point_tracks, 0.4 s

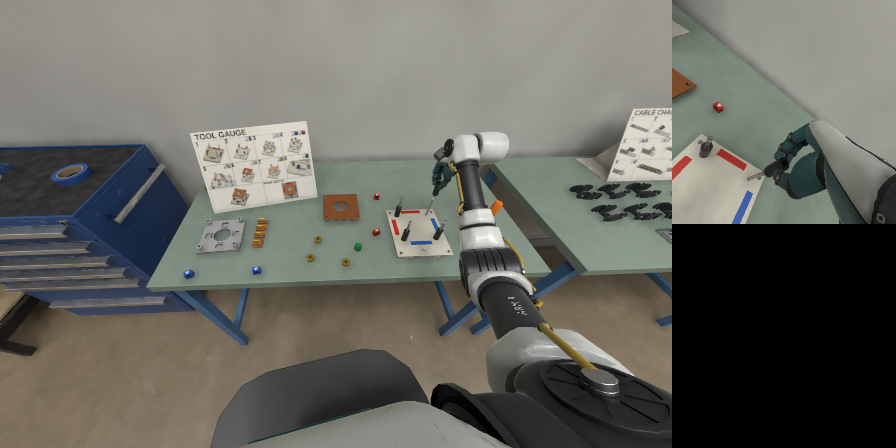R 353 -136 768, 0 66 75, -4 -75 66, 11, tips 15 34 123, 24 60 125, 7 61 125, -10 43 56, -22 42 51. Base. Head -12 48. Camera 1502, 0 -66 -75
0: (451.7, 151.7, 0.678)
1: (439.5, 186.1, 0.758)
2: (436.4, 180.4, 0.778)
3: (0.015, 0.034, 0.123)
4: (0.024, 0.060, 0.125)
5: (0.007, 0.061, 0.125)
6: (-0.010, 0.043, 0.056)
7: (-0.022, 0.042, 0.051)
base: (0.000, 0.000, 0.000)
head: (-0.210, 0.838)

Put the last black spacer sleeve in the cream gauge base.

0: (452.5, 155.2, 0.675)
1: (438.6, 187.0, 0.764)
2: (436.8, 183.0, 0.776)
3: (0.016, 0.046, 0.120)
4: (0.023, 0.053, 0.123)
5: (0.006, 0.057, 0.123)
6: (-0.010, 0.042, 0.057)
7: (-0.021, 0.042, 0.051)
base: (0.000, 0.000, -0.001)
